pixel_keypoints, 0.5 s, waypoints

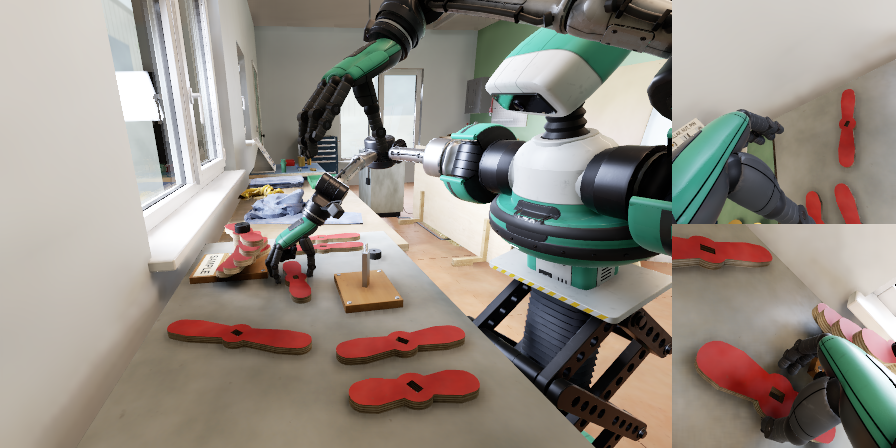R -99 120 785, 3 95 30, -96 11 -25, 60, tips 15 11 125, 24 86 126, 6 85 125, -10 40 65, -21 39 59. L 15 -110 465, 2 96 29, 92 -13 36, 96, tips 15 12 123, 21 -106 124, 4 -106 125, -13 -107 122, -28 -104 102. Base. Camera 362, -2 -96 -29

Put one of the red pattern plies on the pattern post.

R455510506476577506440584503t500492499i500502500m500503500r500500500l500499500 L508242501
